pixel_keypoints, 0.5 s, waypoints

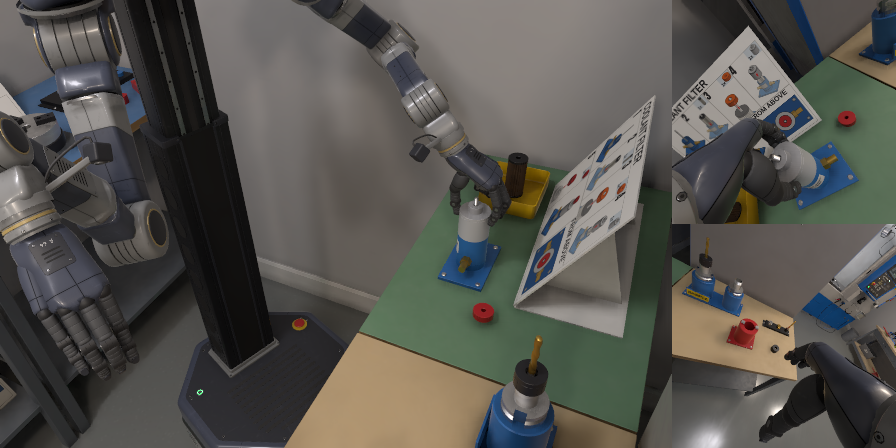R -274 124 688, 7 77 63, 65 44 -62, 96, tips 15 -12 123, 21 106 124, 4 106 125, -13 107 122, -28 104 102. L 270 -21 1118, 7 77 63, -89 -24 40, 52, tips 15 -12 124, 24 -80 126, 6 -79 126, -10 -43 56, -22 -42 51. Base. Camera 838, -7 -78 -63

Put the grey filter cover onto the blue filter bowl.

R233544500252617500290697500 L646384472615460473666471473t501512500i500489500m500488500r500502504l501501502 B500500500
